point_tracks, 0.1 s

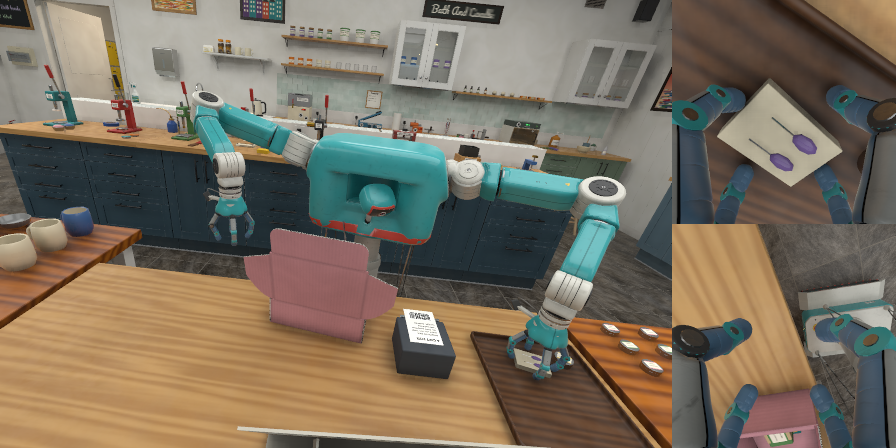R -308 34 901, -9 91 41, 93 -7 36, 66, tips 0 -40 123, 39 0 123, 0 40 123, -40 0 123. L 489 339 747, -10 91 41, 34 -36 87, 81, tips 0 49 123, 46 0 123, 0 -46 123, -45 0 123. Base. Camera 1387, 9 -91 -41
0: (229.9, 196.8, 0.851)
1: (216.7, 235.8, 0.885)
2: (247.0, 233.3, 0.917)
3: (0.000, -0.040, 0.123)
4: (0.039, 0.000, 0.123)
5: (0.000, 0.040, 0.123)
6: (-0.040, 0.000, 0.123)
10: (550.4, 322.1, 0.698)
11: (527.3, 344.9, 0.791)
12: (536.6, 375.6, 0.703)
13: (0.000, 0.049, 0.123)
14: (0.046, 0.000, 0.123)
15: (0.000, -0.046, 0.123)
16: (-0.045, 0.000, 0.123)
base: (0.000, 0.000, 0.000)

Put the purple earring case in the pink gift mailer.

3: (0.000, -0.039, 0.123)
5: (0.000, 0.039, 0.123)
6: (-0.039, 0.000, 0.123)
10: (550.5, 322.1, 0.698)
11: (527.5, 345.6, 0.789)
12: (536.3, 374.7, 0.706)
13: (0.000, 0.047, 0.123)
14: (0.042, 0.000, 0.123)
15: (0.000, -0.042, 0.123)
16: (-0.041, 0.000, 0.123)
